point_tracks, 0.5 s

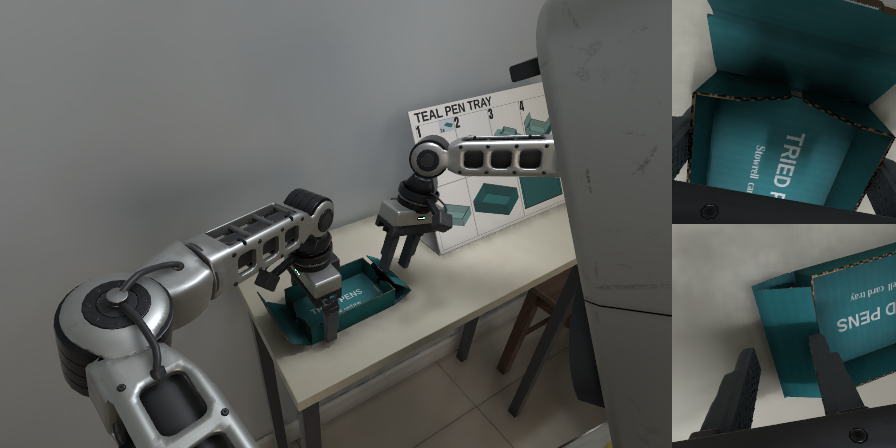R 110 71 723, -21 87 44, -83 7 -55, 38. L -38 155 679, 1 82 58, -52 -49 70, 103. Base. Camera 529, -1 -82 -58
0: (413.3, 203.7, 0.670)
1: (405.2, 259.2, 0.739)
2: (381.9, 263.2, 0.708)
10: (309.8, 259.0, 0.610)
11: (297.3, 290.0, 0.722)
12: (331.2, 335.7, 0.636)
base: (0.000, 0.000, 0.000)

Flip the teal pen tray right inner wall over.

0: (397.9, 212.9, 0.663)
1: (397.2, 265.0, 0.738)
2: (372.7, 272.4, 0.709)
10: (310.5, 260.9, 0.612)
11: (298.7, 292.0, 0.723)
12: (330.9, 337.0, 0.638)
